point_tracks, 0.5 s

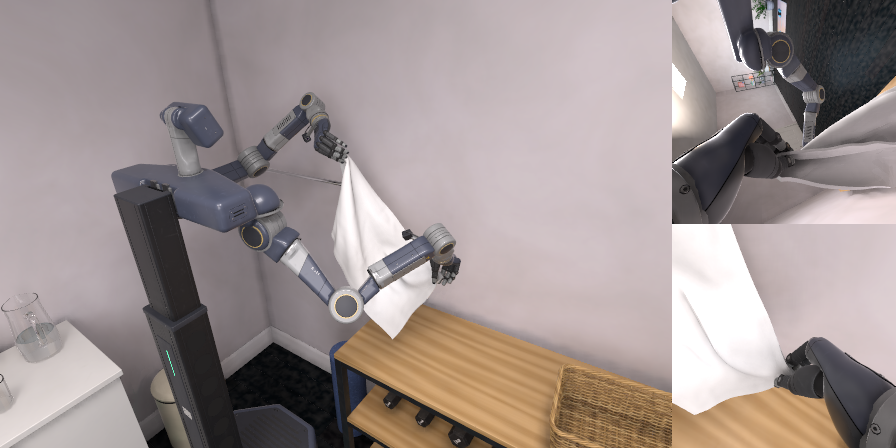R 312 172 1287, -7 87 50, 56 -38 74, 0, tips 17 44 125, 24 57 127, 4 51 125, -12 47 122, -28 49 109. L 20 -208 1288, 78 62 -12, 49 -48 73, 0, tips 16 -41 125, 22 -52 126, 3 -49 125, -12 -47 122, -28 -49 110. Camera 999, -8 -90 -42
0: (442.3, 245.9, 1.228)
1: (433.6, 279.6, 1.280)
2: (436.0, 276.6, 1.295)
3: (0.017, 0.044, 0.125)
4: (0.024, 0.057, 0.127)
5: (0.004, 0.051, 0.125)
6: (-0.012, 0.047, 0.122)
7: (-0.028, 0.049, 0.109)
10: (311.7, 133.9, 1.302)
11: (342.8, 155.5, 1.295)
12: (339.7, 157.8, 1.280)
13: (0.016, -0.041, 0.125)
14: (0.022, -0.052, 0.126)
15: (0.003, -0.049, 0.125)
16: (-0.012, -0.047, 0.122)
17: (-0.028, -0.049, 0.110)

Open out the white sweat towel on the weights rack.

0: (461.9, 235.6, 1.180)
1: (462.3, 273.9, 1.216)
2: (464.8, 270.8, 1.230)
3: (0.019, 0.079, 0.108)
4: (0.019, 0.034, 0.118)
5: (0.005, 0.043, 0.121)
7: (-0.028, 0.050, 0.109)
10: (318.9, 145.2, 1.315)
11: (351.2, 164.7, 1.315)
12: (348.9, 167.1, 1.300)
13: (0.019, -0.073, 0.108)
14: (0.019, -0.031, 0.117)
15: (0.005, -0.041, 0.120)
17: (-0.027, -0.050, 0.110)
